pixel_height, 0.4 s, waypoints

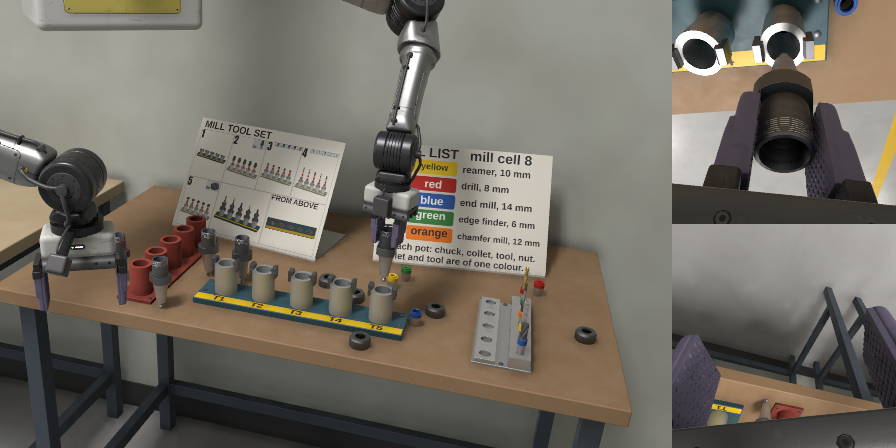R -332 496 894, 1 100 0, -96 0 -27, 94. L 134 538 1265, 0 100 -1, 87 0 -50, 31. Base. Camera 736, 2 38 93, 100 -6 0

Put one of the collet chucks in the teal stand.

R083294240 L385250167501503501490 B500500500
